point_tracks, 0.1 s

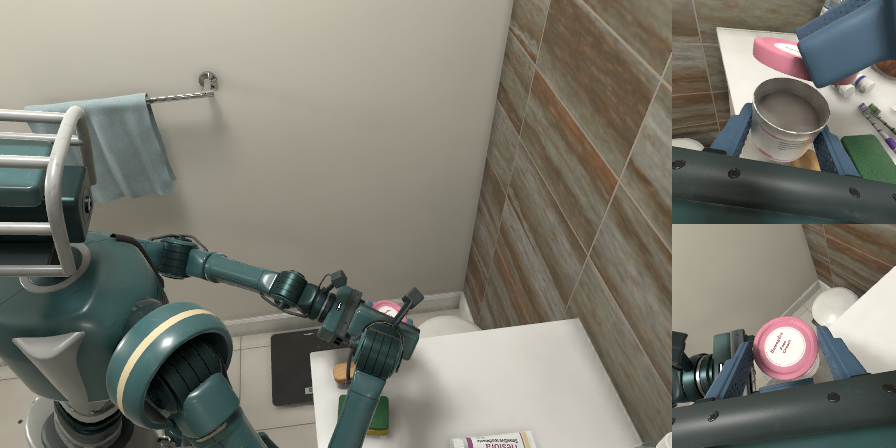R 97 172 1005, 17 -9 98, 91 39 -12, 70. L 95 222 1067, 90 44 -1, -34 68 -64, 62. Camera 1002, -6 -70 -71
0: (382.0, 334.8, 0.887)
1: (365.1, 305.6, 1.010)
2: (409.7, 325.7, 1.000)
10: (328.4, 308.3, 1.068)
11: (376.8, 352.6, 1.041)
12: (388.7, 318.8, 1.094)

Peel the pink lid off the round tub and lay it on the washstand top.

0: (383.1, 334.2, 0.885)
1: (368.9, 306.3, 1.008)
2: (408.2, 323.9, 0.998)
10: (328.3, 308.2, 1.068)
11: (377.6, 350.2, 1.044)
12: (387.9, 320.7, 1.090)
